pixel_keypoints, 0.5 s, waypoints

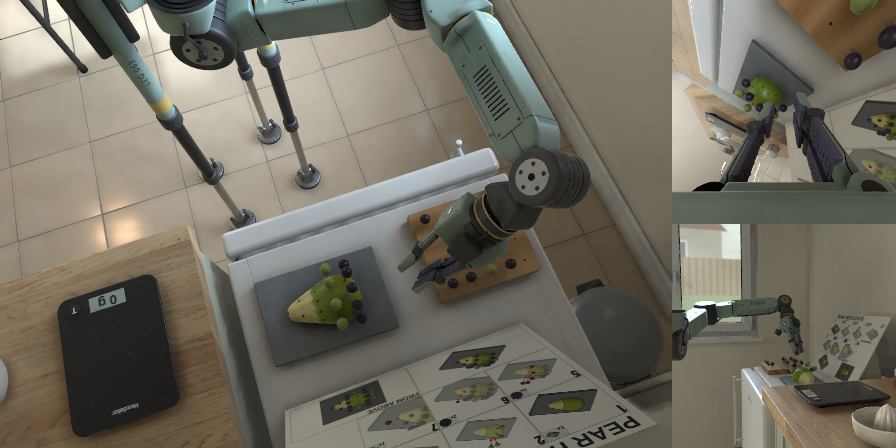R 124 70 740, -51 50 70, 75 66 8, 25. Base. Camera 1699, -6 -32 -94

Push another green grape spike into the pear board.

R678492510618519538630558518 B500500500
